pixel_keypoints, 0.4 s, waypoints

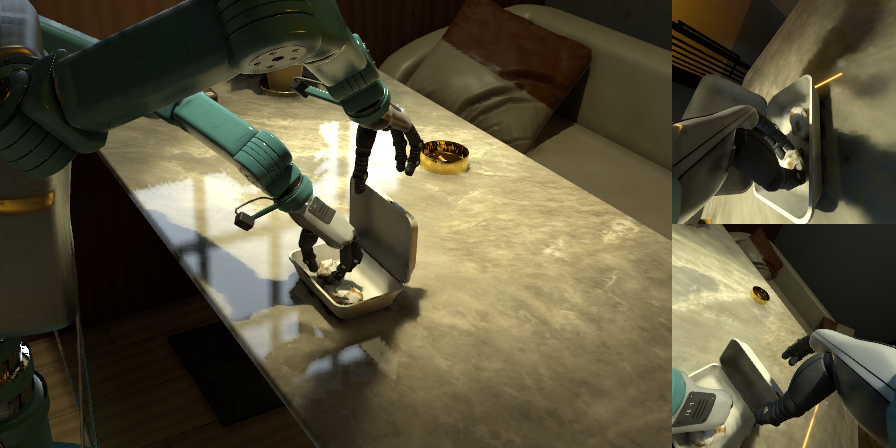R 70 -74 1244, -3 86 50, 70 -34 63, 83, tips 15 -2 125, 21 96 126, 4 96 125. L -5 73 1342, 5 71 70, -94 -19 27, 27, tips 16 -15 125, 21 -57 126, 4 -56 125. Camera 766, 3 -86 -50

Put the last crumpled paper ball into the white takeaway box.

R549319503518449499569414506t500490499i500510499m500511500 L490441480475520484513532480t500508499i500484499m500482500
